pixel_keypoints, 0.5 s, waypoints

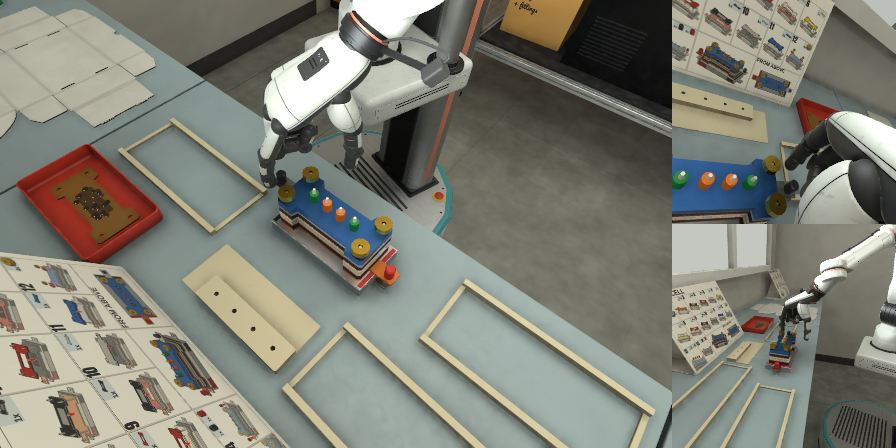R -39 -86 619, -2 57 82, -95 25 -20, 74, tips 21 1 177, 21 131 178, 9 62 105, -14 58 93, -30 56 84. Base. Camera 561, 2 -57 -82

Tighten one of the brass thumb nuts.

R473302473506391480444414475t500501500i500500500m500500500r500500500l501500500 B500500500
